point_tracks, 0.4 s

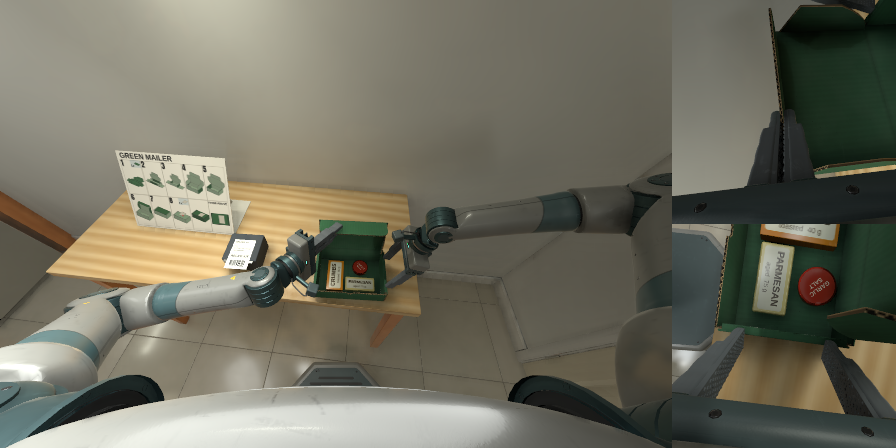R 173 151 730, -31 57 76, 6 -79 61, 90. L 4 13 655, 62 -48 61, -1 78 62, 2. Base. Head 0 52. Camera 1568, 0 -61 -79
0: (408.6, 251.8, 0.638)
1: (389.6, 285.4, 0.696)
2: (386.7, 254.5, 0.764)
10: (307.5, 250.5, 0.582)
11: (336.2, 230.5, 0.662)
12: (336.3, 224.6, 0.649)
base: (0.000, 0.000, 0.000)
head: (0.001, 0.907)

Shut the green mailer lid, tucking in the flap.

0: (407.9, 253.3, 0.644)
1: (389.5, 286.6, 0.702)
2: (386.7, 255.7, 0.769)
10: (308.4, 257.0, 0.601)
11: (336.3, 231.6, 0.669)
12: (336.3, 227.4, 0.653)
head: (-0.001, 0.907)
